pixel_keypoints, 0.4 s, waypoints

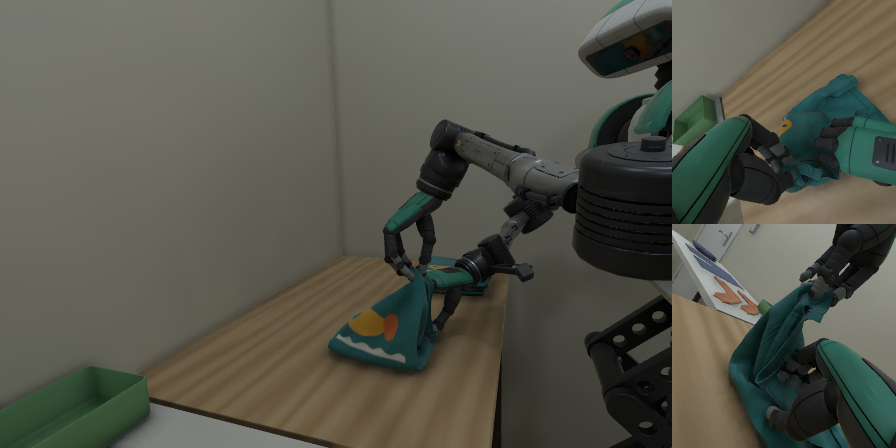R 161 191 774, -44 89 -7, -81 -43 -40, 31, tips 15 24 124, 21 70 125, 4 71 125, -13 69 122, -28 71 109. L 139 78 710, 21 97 8, 90 -16 -40, 1, tips 15 -40 123, 21 -56 125, 4 -57 124, -13 -53 122, -28 -55 109. Base. Camera 1160, -6 -99 -15

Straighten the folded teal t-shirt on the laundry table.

R608565497589656494574647501t500511498i500492499m500496499r500495500l500495500 L566465501585566503575567499t502484493i499510496m500503499r500500500l500500500
